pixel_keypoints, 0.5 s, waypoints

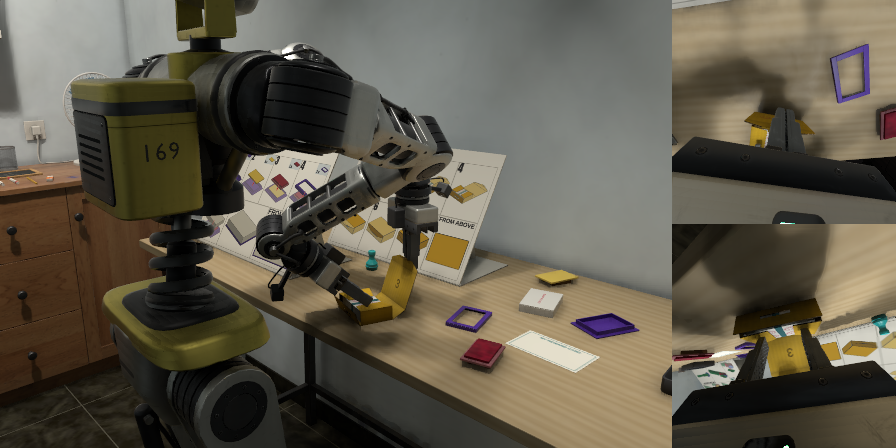R 42 132 1086, 71 53 46, -40 -24 88, 46. L 145 75 1113, 1 96 27, 39 24 -89, 1. Base. Camera 461, -1 -96 -27

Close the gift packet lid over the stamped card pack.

R475557500530614498513595503 L564467492566562490560555494 B500500500
